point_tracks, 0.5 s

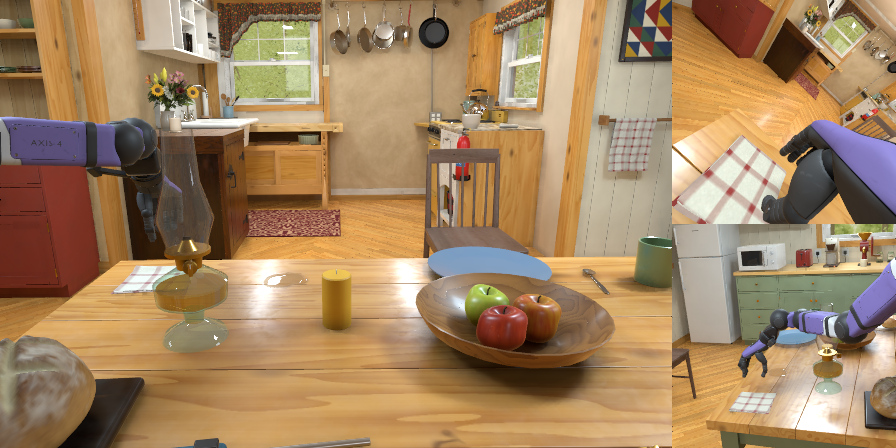R -388 13 1011, 2 97 26, -8 -26 96, 56, tips 15 12 122, 21 83 124, 4 83 123, -12 83 120, -28 85 106. Base. Camera 390, -1 -97 -26
0: (149.4, 174.2, 0.980)
1: (150.8, 234.1, 0.974)
2: (160.9, 224.6, 1.047)
3: (0.015, 0.012, 0.122)
4: (0.021, 0.083, 0.124)
5: (0.004, 0.083, 0.123)
6: (-0.012, 0.083, 0.120)
7: (-0.028, 0.085, 0.106)
base: (0.000, 0.000, 0.000)

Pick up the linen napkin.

0: (150.1, 180.5, 0.983)
1: (151.5, 240.1, 0.978)
2: (161.5, 230.3, 1.051)
4: (0.021, 0.083, 0.123)
